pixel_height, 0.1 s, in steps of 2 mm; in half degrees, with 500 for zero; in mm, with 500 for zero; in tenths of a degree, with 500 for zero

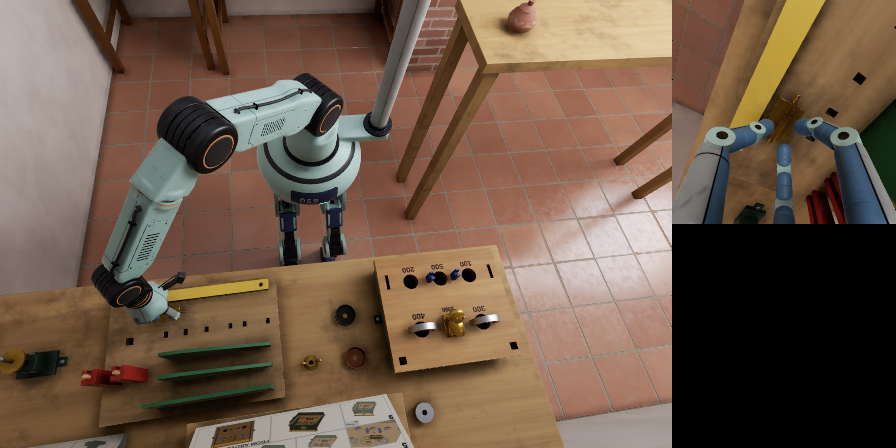R -379 998 213, 1 100 -1, 15 -1 -99, 27, tips 0 -22 147, 19 11 146, -19 11 146. Base. Camera 1870, 6 90 43, 100 -7 0

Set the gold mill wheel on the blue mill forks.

R163311433500500500491t500505500i496498500m504498500 B500500500
